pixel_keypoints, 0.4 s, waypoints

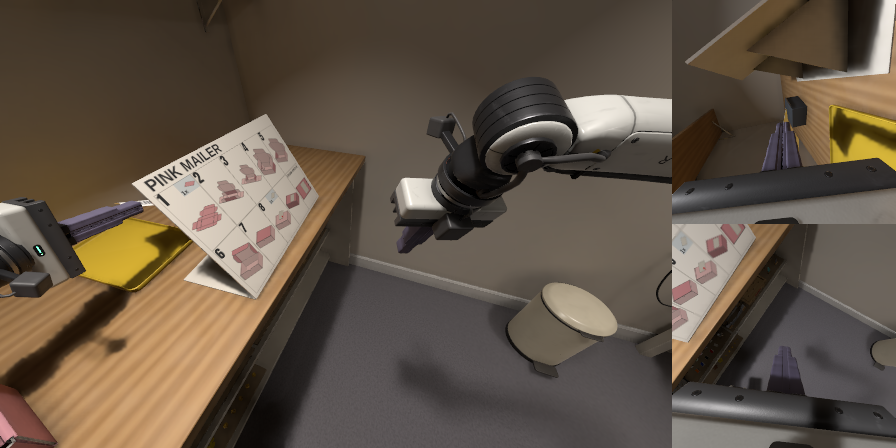R 128 40 420, -11 47 88, 99 2 12, 0. L -417 -32 459, 22 -44 87, -5 88 46, 0. Base. Head -5 40. Camera 1260, 0 -77 -64

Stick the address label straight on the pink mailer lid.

R599481500 L221518501 B498500515 E501500
